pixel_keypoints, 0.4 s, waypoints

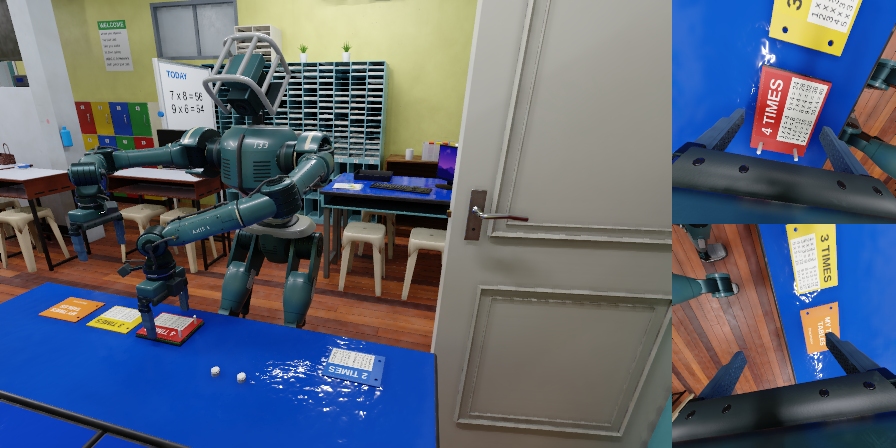R -655 67 938, -2 94 33, -25 32 -91, 110. L -414 235 827, -1 94 34, 25 -32 91, 104. Base. Camera 540, 1 -94 -33

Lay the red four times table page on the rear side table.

R257469504286518504245543505 L326579505349623504314667505 B500500500
